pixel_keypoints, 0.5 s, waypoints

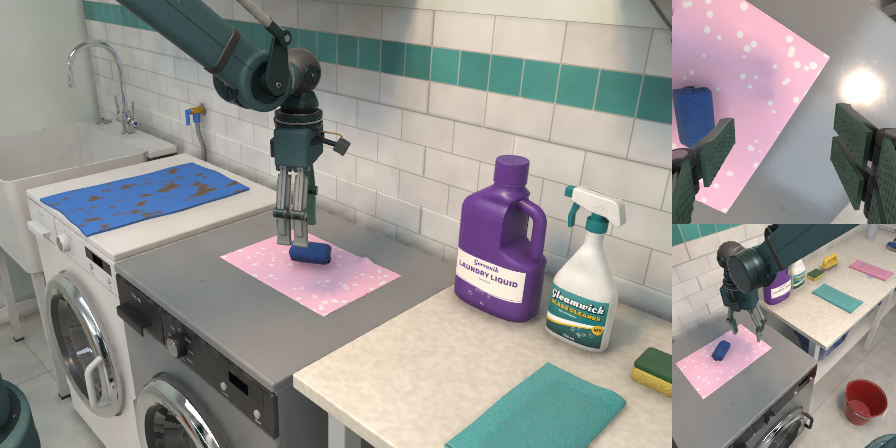R -70 3 1230, 0 91 41, -26 39 -88, 95. Camera 1512, 0 -91 -41

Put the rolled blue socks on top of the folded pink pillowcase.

done
